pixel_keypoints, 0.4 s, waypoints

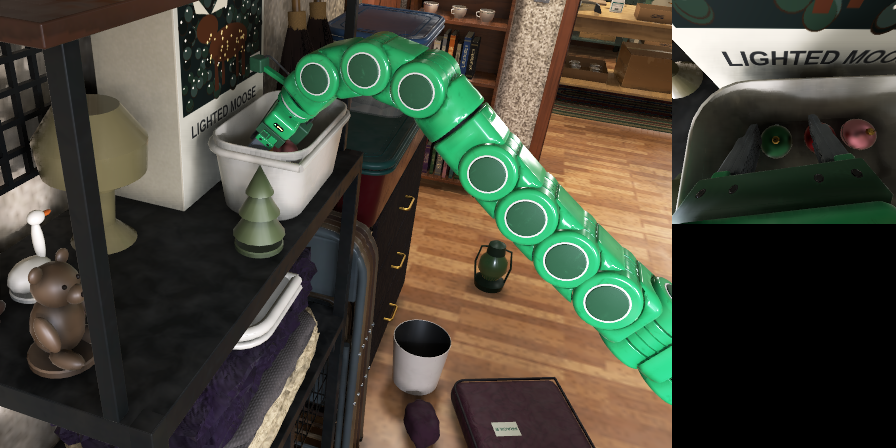R -146 -131 1075, -63 48 61, 25 -62 74, 66. Camera 1734, 7 -86 -50

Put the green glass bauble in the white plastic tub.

R490283465434362465450322465
